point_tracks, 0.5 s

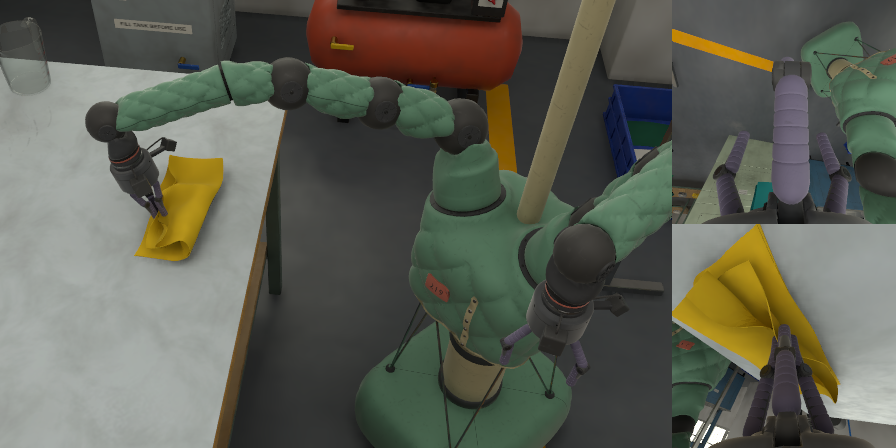R -372 -26 1600, 24 68 70, -97 9 24, 7. L 311 203 1166, -4 68 74, -64 -58 50, 102. Camera 2027, 4 -68 -73
0: (133.4, 169.0, 1.517)
1: (163.4, 210.0, 1.597)
2: (151.7, 211.2, 1.603)
10: (558.8, 309.5, 1.077)
11: (508.7, 330.1, 1.196)
12: (570.7, 383.6, 1.135)

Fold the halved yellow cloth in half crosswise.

0: (129.0, 172.5, 1.524)
1: (157.1, 213.3, 1.606)
2: (145.9, 214.2, 1.612)
10: (559.1, 309.6, 1.077)
11: (509.0, 330.2, 1.196)
12: (571.0, 383.8, 1.135)
